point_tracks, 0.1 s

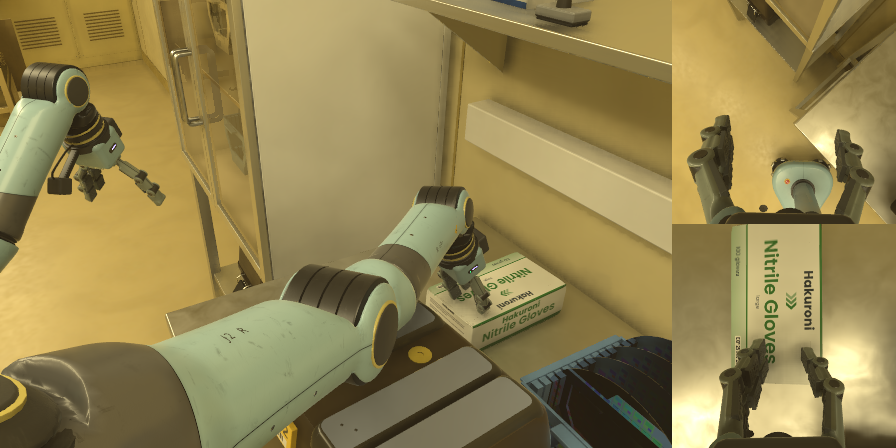R 224 121 938, 34 60 72, 52 51 -68, 42. L -349 -45 957, 14 61 78, 95 14 -29, 104. Camera 681, -3 -85 -52
0: (456.7, 255.5, 0.852)
1: (458.1, 285.5, 0.959)
2: (483.6, 307.9, 0.917)
10: (93.5, 145.2, 0.863)
11: (159.1, 200.9, 0.939)
12: (97.0, 191.4, 0.975)

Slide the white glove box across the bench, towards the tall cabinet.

0: (434.8, 258.7, 0.866)
1: (436.1, 291.2, 0.971)
2: (459.9, 313.2, 0.929)
10: (94.8, 145.2, 0.865)
11: (160.0, 201.0, 0.941)
12: (98.1, 191.4, 0.977)
